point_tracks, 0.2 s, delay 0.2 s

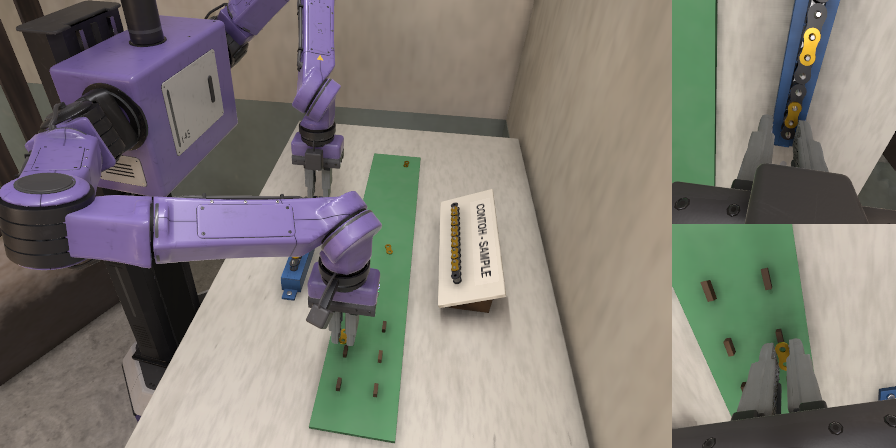R 12 167 743, 1 78 62, -98 -11 15, 12. L -35 -68 1003, 0 78 62, -98 -11 14, 22. Base. Camera 643, 0 -78 -62
0: (343.3, 275.9, 0.668)
1: (353.4, 333.4, 0.741)
2: (332.6, 330.3, 0.746)
10: (316.7, 138.4, 0.929)
11: (308.3, 189.1, 1.006)
12: (328.0, 191.1, 1.000)
base: (0.000, 0.000, 0.000)

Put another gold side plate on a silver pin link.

0: (322.9, 224.7, 0.721)
1: (332.9, 283.0, 0.793)
2: (316.0, 280.7, 0.797)
10: (349.9, 121.9, 0.980)
11: (339.5, 171.2, 1.058)
12: (358.3, 173.2, 1.051)
